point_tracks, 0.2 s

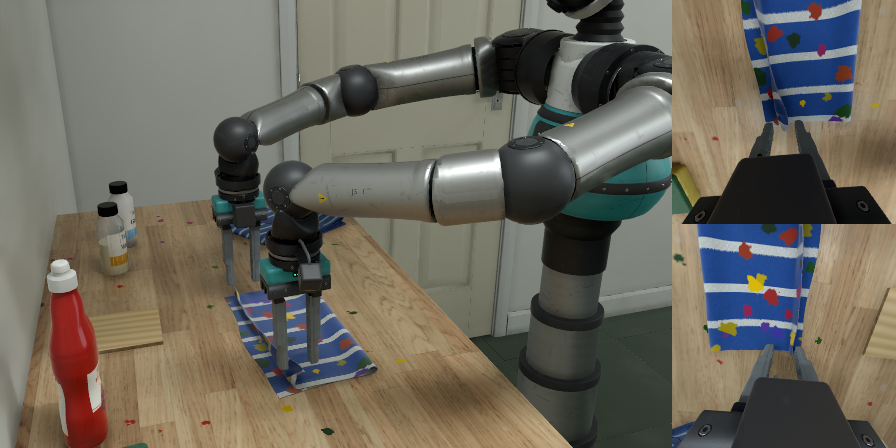R -154 84 1126, -1 93 35, -94 12 -33, 29. L -50 172 891, 1 93 37, 93 -14 33, 30. Camera 1445, 0 -93 -37
0: (238.5, 205.3, 1.084)
1: (256.4, 272.0, 1.134)
2: (226.9, 276.3, 1.118)
10: (294.1, 271.6, 0.847)
11: (314.7, 351.0, 0.899)
12: (278.4, 358.7, 0.883)

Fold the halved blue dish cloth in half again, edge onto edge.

0: (237.7, 188.6, 1.073)
1: (255.8, 257.3, 1.121)
2: (225.6, 260.4, 1.109)
10: (300.4, 253.4, 0.825)
11: (321.0, 335.7, 0.878)
12: (284.2, 343.7, 0.860)
